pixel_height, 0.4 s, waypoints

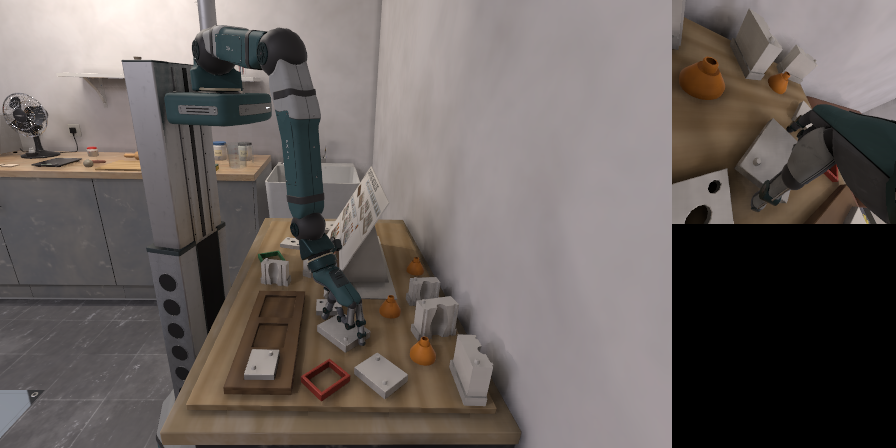R 26 494 650, -3 100 -3, 68 0 -74, 72, tips 15 -12 123, 15 106 124, 6 43 74. Base. Camera 528, 1 36 93, 100 -2 0

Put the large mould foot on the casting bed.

R342327033500500500485t500510502i500489502m500501499 B500500500
